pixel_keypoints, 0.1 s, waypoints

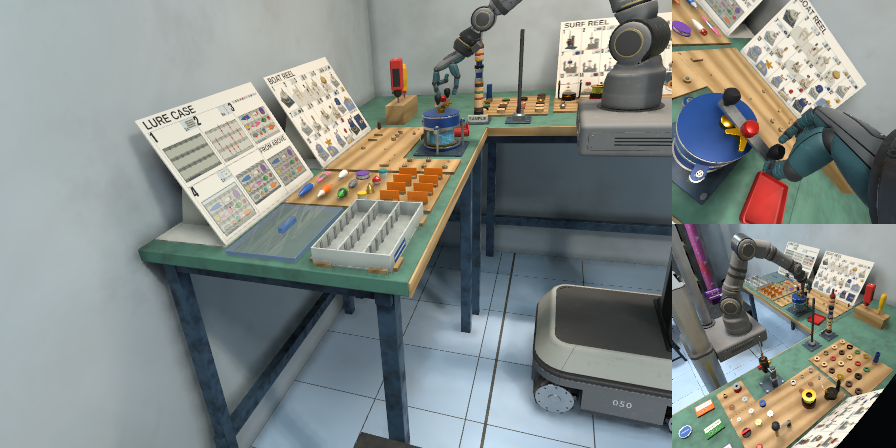R 325 -393 1405, 12 90 42, -93 -5 37, 20, tips 13 15 104, 13 59 105, 5 37 56. Base. Camera 1223, -11 -90 -42

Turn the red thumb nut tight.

R607236499612300500603300498t500502500i500502500m500500505 B500500500
